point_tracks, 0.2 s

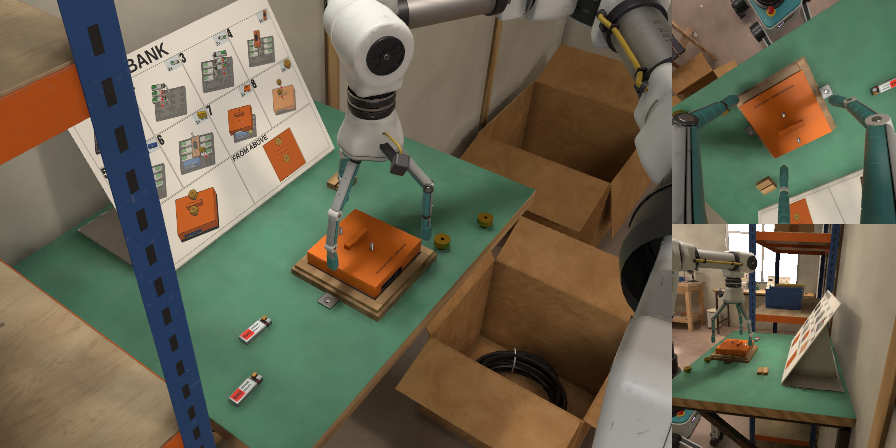R 46 8 989, 1 75 66, -99 -7 9, 152, tips 0 -82 200, 71 41 200, -72 41 200. Camera 1582, -1 -75 -66
0: (368.7, 160.9, 0.910)
1: (426.9, 232.7, 0.982)
2: (307.6, 224.7, 0.997)
3: (0.000, -0.082, 0.200)
4: (0.071, 0.041, 0.200)
5: (-0.072, 0.041, 0.200)

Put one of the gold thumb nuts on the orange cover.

0: (370.0, 160.2, 0.910)
1: (425.8, 232.2, 0.981)
2: (311.1, 224.0, 0.997)
3: (0.000, -0.077, 0.200)
4: (0.067, 0.038, 0.200)
5: (-0.068, 0.038, 0.200)
